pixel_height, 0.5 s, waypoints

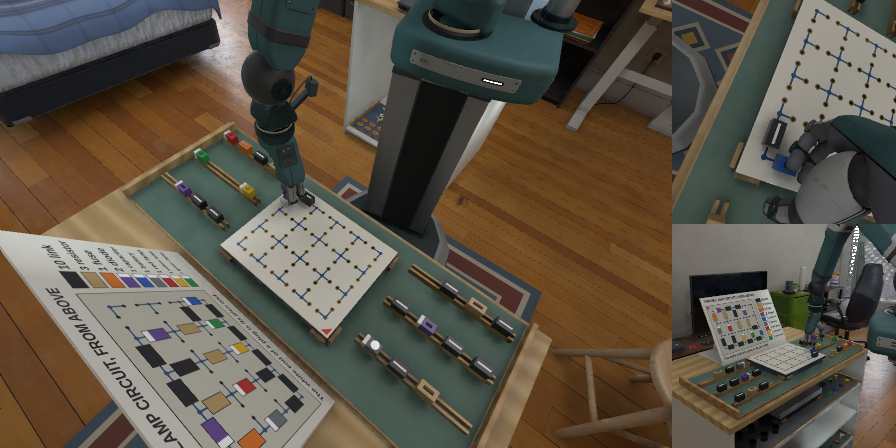R -86 501 468, -30 80 52, 39 60 -70, 17, tips 15 42 123, 23 73 99, 5 76 104. Base. Camera 599, 4 83 56, 100 -5 0

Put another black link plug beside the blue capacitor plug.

R270152097500566500500t500500500i500500500m500500500 B500500500
